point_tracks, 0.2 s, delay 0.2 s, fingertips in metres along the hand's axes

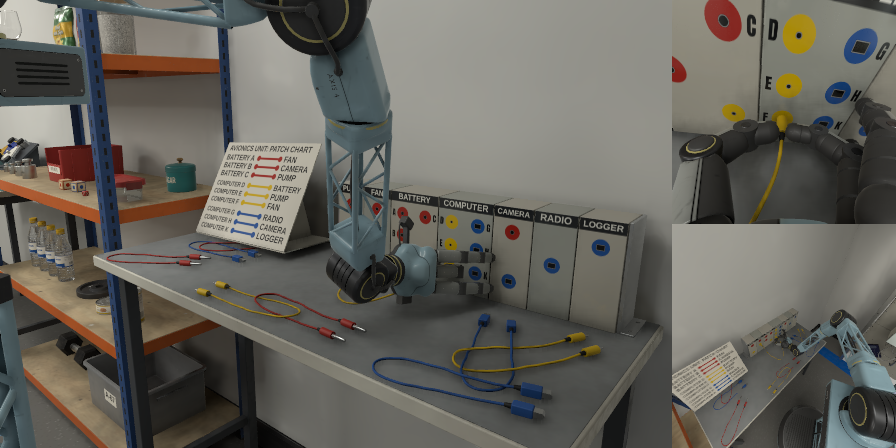R 228 92 1111, 69 3 72, 72 5 -69, 6, tips 0 -18 159, 30 95 177, 0 12 161, -30 94 177. Base. Camera 412, -1 -97 -24
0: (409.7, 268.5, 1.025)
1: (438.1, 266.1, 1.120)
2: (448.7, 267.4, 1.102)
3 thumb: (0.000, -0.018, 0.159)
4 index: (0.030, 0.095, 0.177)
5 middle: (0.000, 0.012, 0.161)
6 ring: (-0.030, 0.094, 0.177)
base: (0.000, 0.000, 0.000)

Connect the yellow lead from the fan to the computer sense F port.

0: (410.3, 267.9, 1.027)
1: (437.0, 265.4, 1.125)
2: (450.6, 267.0, 1.102)
3 thumb: (0.000, -0.022, 0.158)
4 index: (0.030, 0.094, 0.177)
5 middle: (0.000, 0.016, 0.161)
